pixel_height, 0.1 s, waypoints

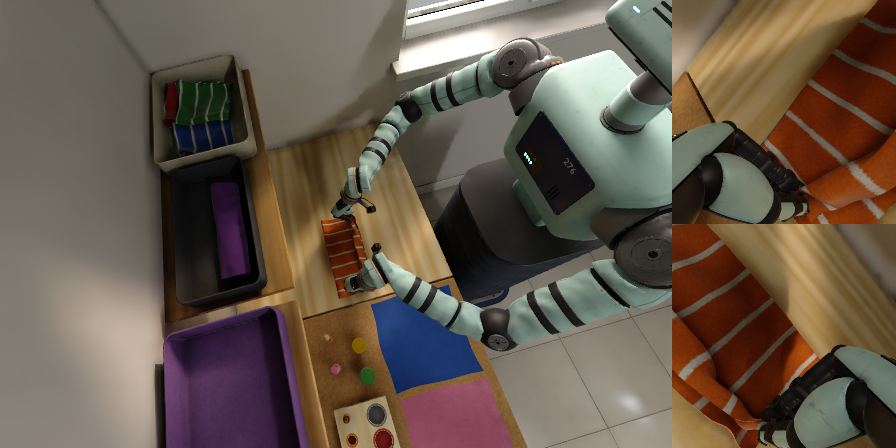R -25 931 426, 26 96 7, -93 27 -26, 0, tips 11 29 105, 18 40 105, 4 40 106. L 12 929 193, 26 96 6, 94 -27 19, 0, tips 12 -31 105, 17 -43 106, 3 -42 106. Base. Camera 955, -6 92 40, 100 7 0

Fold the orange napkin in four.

R346217021501500499501t502514496i499494498m500495497 L359285020500500501501t501486495i499508497m501503498 B500500499
